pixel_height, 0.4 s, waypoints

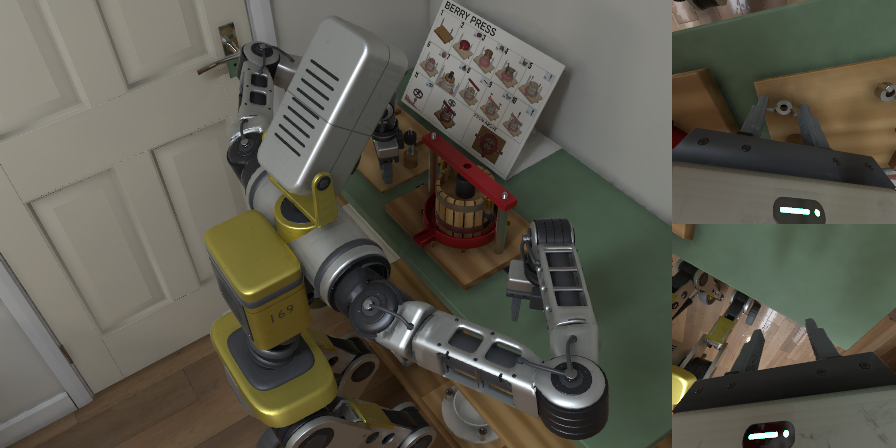R 262 1047 747, 0 100 0, 97 0 -26, 58. L 17 1167 1289, 0 100 0, -15 0 99, 43. Base. Camera 1198, -7 72 69, 100 9 0

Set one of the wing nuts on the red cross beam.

R534316151 L384160066500500500490 B500500500
